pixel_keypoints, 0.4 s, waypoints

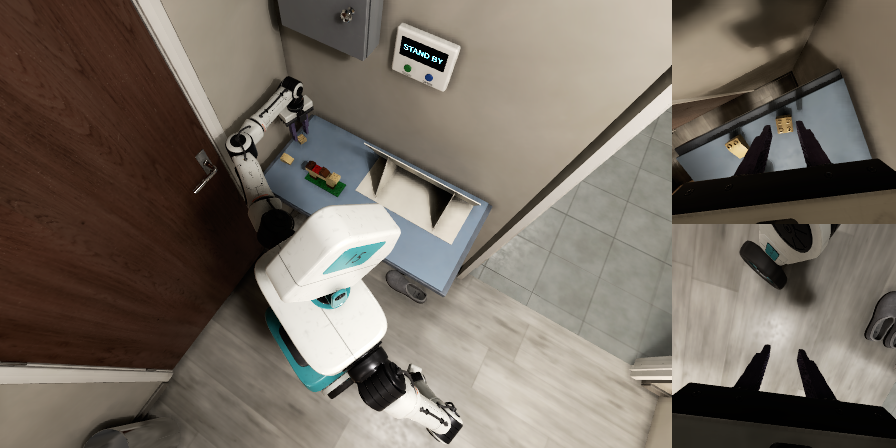R 295 678 1539, 2 40 92, 42 -83 35, 50. L -147 -372 1482, 2 40 92, 77 -59 24, 46. Base. Camera 2128, -2 -40 -92

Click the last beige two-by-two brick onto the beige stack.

R572734500 L460338510470359509457372509 B500500500
